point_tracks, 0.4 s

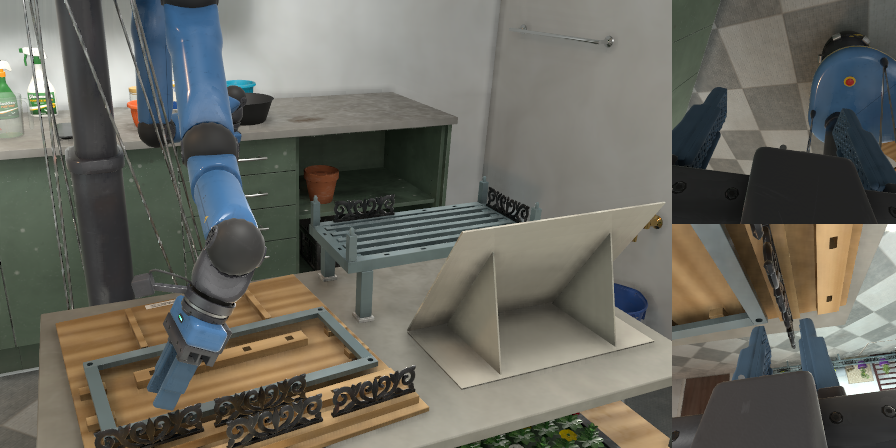R -233 227 875, -46 88 11, 45 34 -83, 28. L -370 -189 2065, -26 88 40, 67 47 -58, 94. Base. Camera 1492, 2 -93 -37
0: (201.0, 313.8, 0.862)
1: (158.4, 381.3, 0.895)
2: (166.4, 400.8, 0.856)
10: (226.3, 128.5, 2.017)
11: (229.2, 171.3, 2.032)
12: (209.1, 156.4, 2.099)
base: (0.000, 0.000, 0.000)

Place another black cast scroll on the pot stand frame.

0: (200.4, 314.5, 0.862)
1: (157.0, 382.2, 0.894)
2: (165.6, 401.6, 0.855)
10: (226.5, 128.6, 2.017)
11: (229.3, 171.3, 2.033)
12: (209.2, 156.5, 2.099)
